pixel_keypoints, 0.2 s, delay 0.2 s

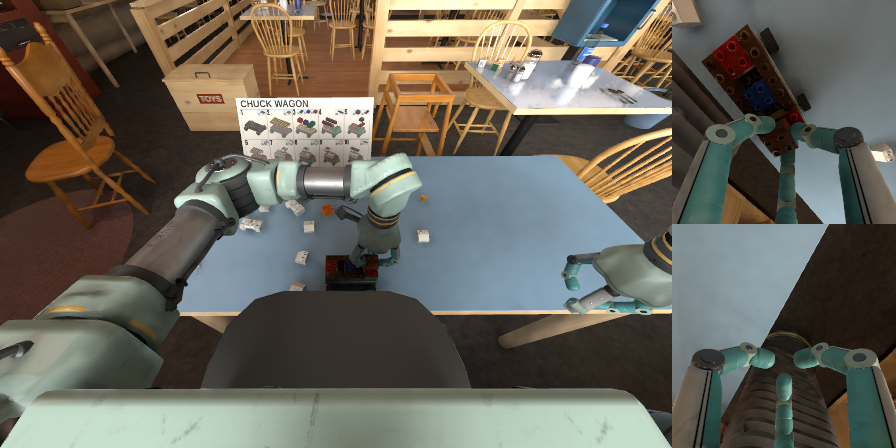R 456 141 424, 0 62 79, 0 79 -62, 24, tips 0 -20 132, 18 10 132, -17 10 133. L 87 85 542, -1 65 76, 1 -76 65, 25, tips 0 17 143, 22 -8 145, -21 -6 145. Base. Head 0 52. Camera 1282, 0 -62 -79

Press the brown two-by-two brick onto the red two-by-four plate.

R807566500730591504747629496t500500500i500500500m500500499 L542505503534544494536559512t500497499i489503496m512502496 B500500500 E501500
